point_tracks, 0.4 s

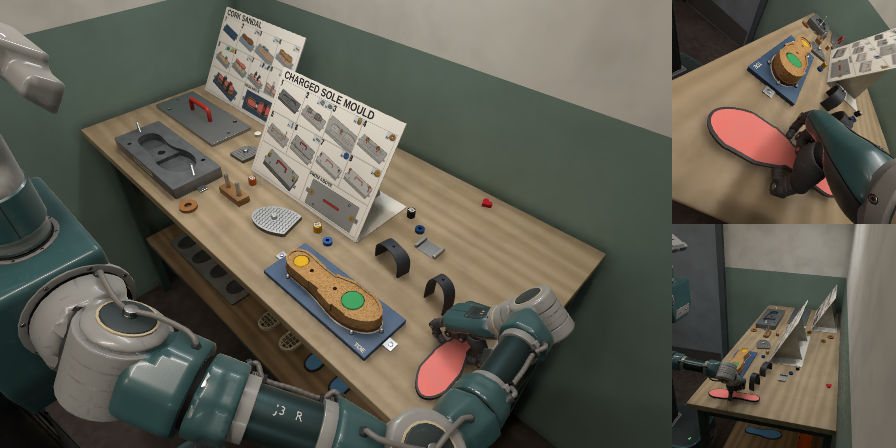R 228 243 864, 1 75 67, -71 -46 53, 31, tips 16 15 112, 15 78 113, 6 45 63, -10 42 57, -22 41 51. Base. Camera 772, -1 -74 -68
0: (466.0, 311.6, 0.784)
1: (465.8, 358.6, 0.851)
2: (443.1, 342.3, 0.878)
3: (0.016, 0.015, 0.112)
4: (0.015, 0.078, 0.113)
5: (0.006, 0.045, 0.063)
6: (-0.010, 0.042, 0.057)
7: (-0.022, 0.041, 0.051)
base: (0.000, 0.000, 0.000)

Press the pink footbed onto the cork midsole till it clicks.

0: (475.2, 277.2, 0.725)
1: (470.6, 327.9, 0.796)
2: (453.1, 316.3, 0.815)
3: (0.016, 0.024, 0.111)
4: (0.017, 0.069, 0.111)
5: (0.006, 0.045, 0.064)
6: (-0.011, 0.042, 0.057)
7: (-0.021, 0.041, 0.051)
